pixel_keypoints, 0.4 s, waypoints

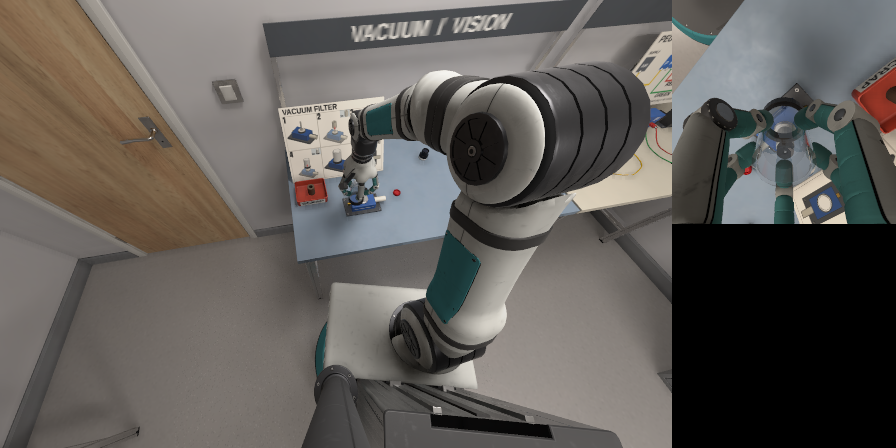R 72 -116 766, 0 50 87, -6 -86 50, 43, tips 0 -29 146, 28 -10 146, 17 24 146, -17 25 146, -29 -10 146. Camera 785, 0 -50 -87

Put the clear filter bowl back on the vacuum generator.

R534391544531437545527422533t500518491i474510486m485479486r517476485l526509486
